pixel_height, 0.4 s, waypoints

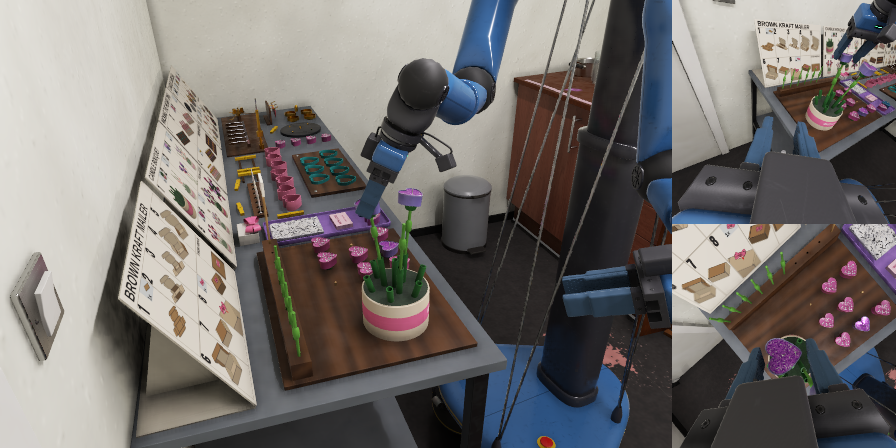R 35 393 798, -39 92 11, 28 0 96, 57. L 277 403 517, -88 34 33, 35 0 94, 30. Base. Camera 660, -3 48 88, 100 6 0

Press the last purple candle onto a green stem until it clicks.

R376184298 L574294257 B500500500
